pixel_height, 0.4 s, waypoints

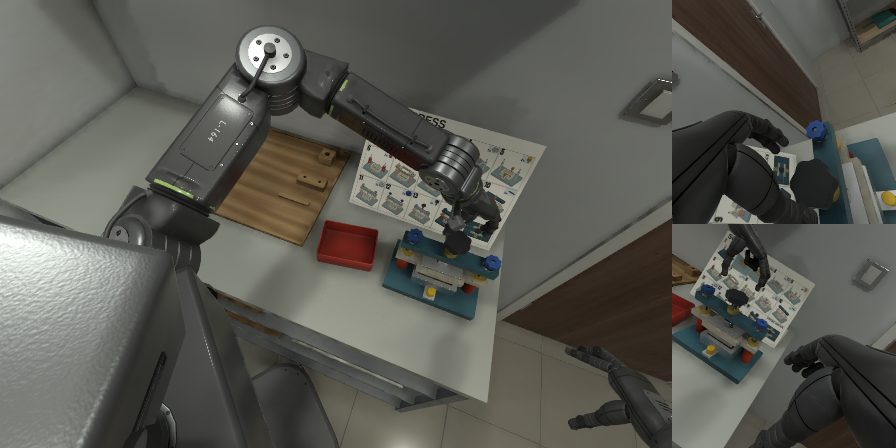R 375 502 51, -21 96 19, 31 -12 94, 81, tips 13 -10 103, 18 89 104, 3 90 105, -11 90 102, -24 88 86. L 279 510 327, 0 100 1, -100 0 -8, 66, tips 13 0 105, 20 -78 105, 5 -78 105, -8 -34 52, -18 -33 48. Base. Camera 753, 3 83 55, 100 -4 0

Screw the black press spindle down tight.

R575386250t500500500 L466229246500500500499t501500500i500500500m500499500r500500503l500500501 B500500500
